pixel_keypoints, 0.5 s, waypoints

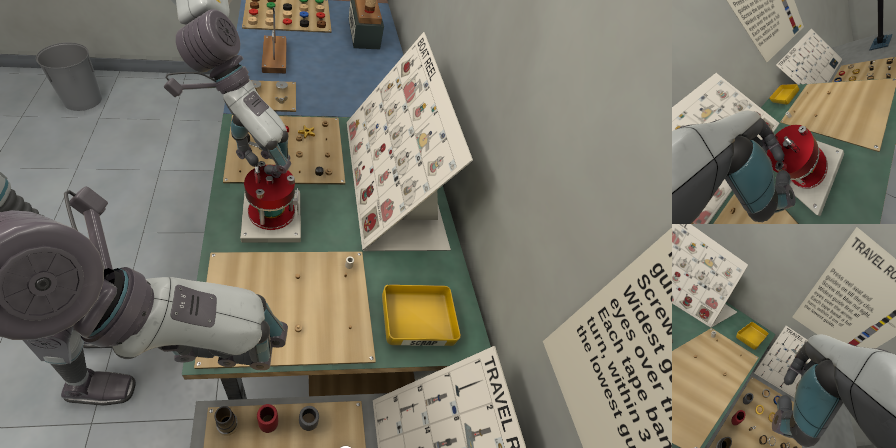R -126 154 505, -7 62 78, 100 0 10, 10, tips 24 37 133, 26 79 135, 9 55 92. L -150 -114 872, -8 62 78, -86 -43 26, 8, tips 24 -38 133, 27 -79 135, 9 -54 92. Base. Camera 728, 8 -62 -78

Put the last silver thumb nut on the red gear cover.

R379622500379693499408692500t500500500i500500500m500500500 L424345501419413499434418503t500500500i499499500m499500501 B500500500
